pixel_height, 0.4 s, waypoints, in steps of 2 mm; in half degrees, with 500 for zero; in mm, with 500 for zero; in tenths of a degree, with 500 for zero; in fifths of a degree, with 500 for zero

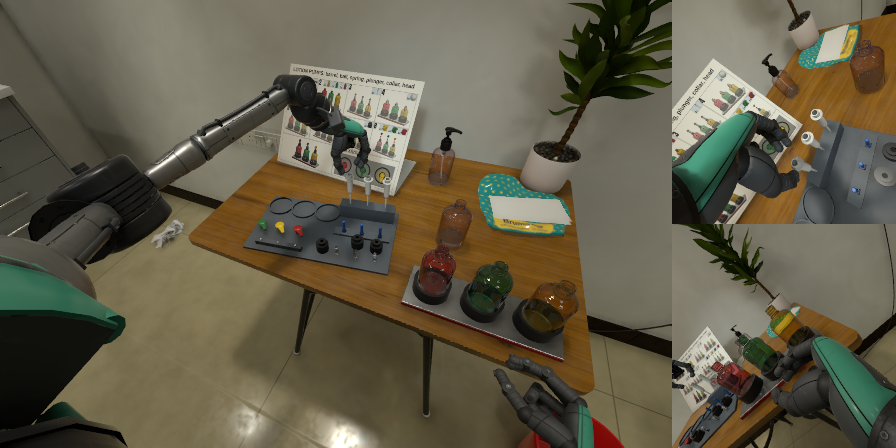R 236 486 159, -51 14 85, 86 0 51, 15, tips 15 32 124, 23 61 125, 6 62 125, -10 40 66, -22 39 60. L 12 393 583, 1 100 0, -82 1 -57, 34, tips 15 -23 125, 24 -71 125, 6 -72 125, -10 -40 66, -21 -39 60. Base. Head 27 39. Camera 1304, -4 71 71, 100 5 0

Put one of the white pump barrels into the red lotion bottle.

R509371409500500500501t500500500i500500500m500500499r500501500l500500500 L349178435500500500501t500500500i500499500m500500500r501500500l500500500 B500500500
